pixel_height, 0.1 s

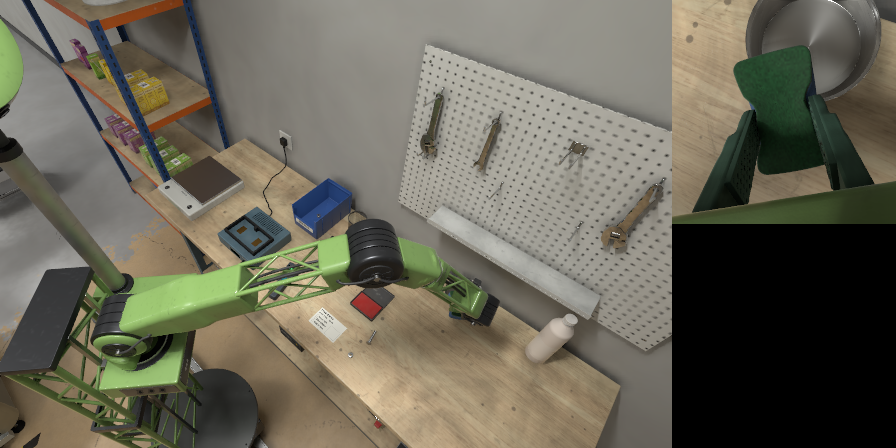R 437 1209 653, 6 86 50, 99 0 -12, 44. Base. Camera 1299, 0 76 65, 100 0 0

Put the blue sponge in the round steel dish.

R464295088501501500498 B500500500
